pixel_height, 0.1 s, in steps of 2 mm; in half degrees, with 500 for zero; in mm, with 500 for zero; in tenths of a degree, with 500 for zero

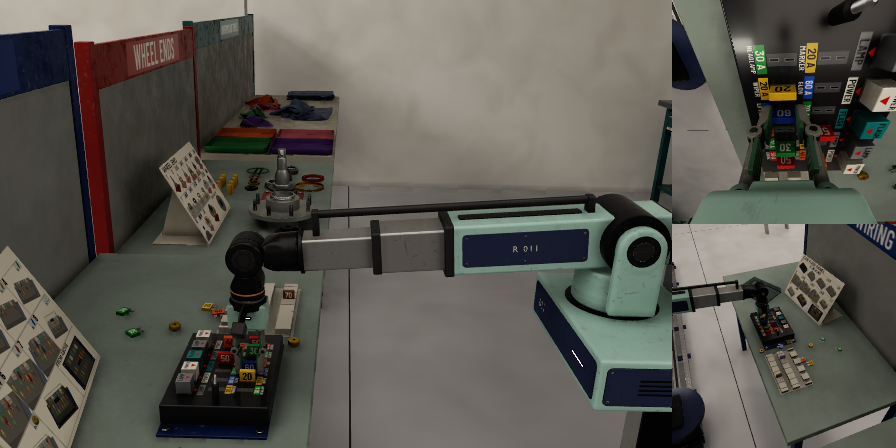R -155 664 1104, 0 100 0, -100 0 1, 28. Base. Camera 1578, 1 32 95, 100 -2 0

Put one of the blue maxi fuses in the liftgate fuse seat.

R249361458500500500510
